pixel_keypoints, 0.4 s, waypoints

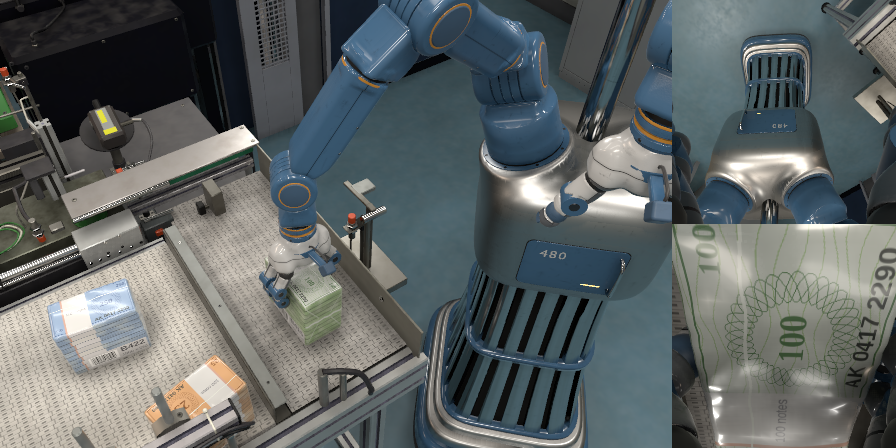R -57 96 1053, 3 74 68, -83 40 -39, 72, tips 0 -47 115, 15 47 118, -15 48 118. L 305 -3 652, 2 68 73, -98 -14 16, 115, tips 0 72 116, 15 -71 117, -15 -71 117. Camera 1776, -2 -68 -73

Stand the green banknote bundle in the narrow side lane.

R462508504490565505443602503t500499500i500502500m500502500 L823363500
